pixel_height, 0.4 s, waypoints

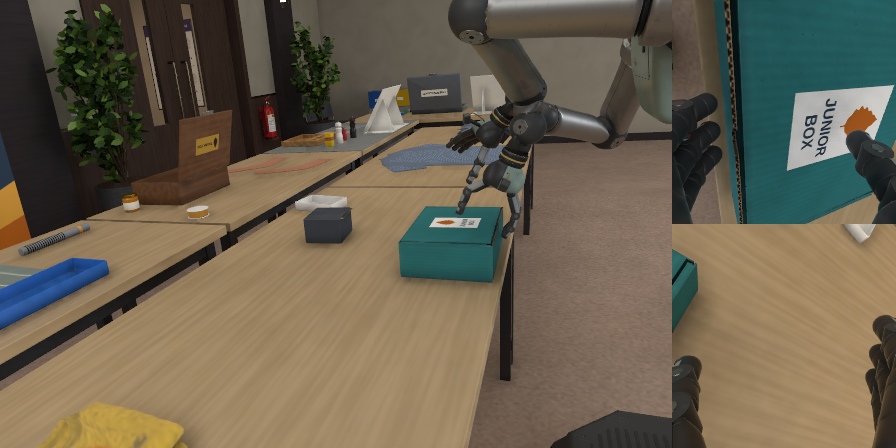R 339 292 1433, -56 74 36, -6 -47 88, 126, tips 0 -76 145, 23 74 147, 0 74 147, -23 74 147. L 320 379 1158, -37 91 16, -85 -41 34, 99, tips 0 59 145, 23 -58 147, 0 -57 147, -23 -58 147. Base. Camera 480, -3 30 96, 100 9 0

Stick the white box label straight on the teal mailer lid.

R462161188500500500500t500500500i500500500m500500500r500500500 L475218101500500500501t500500500i500499500m500500500r500500500 B500500500
